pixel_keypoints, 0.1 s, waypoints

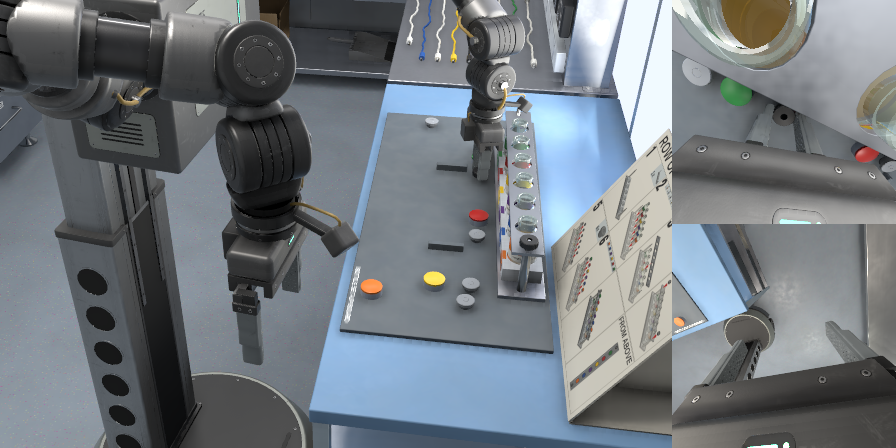R -68 99 893, 0 82 58, -28 55 -78, 110. L 296 -112 1690, 1 82 58, 12 57 -81, 29. Base. Camera 915, 0 -82 -58

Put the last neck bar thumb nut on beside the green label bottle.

R431500500 L650311485647398488642384484 B500500501
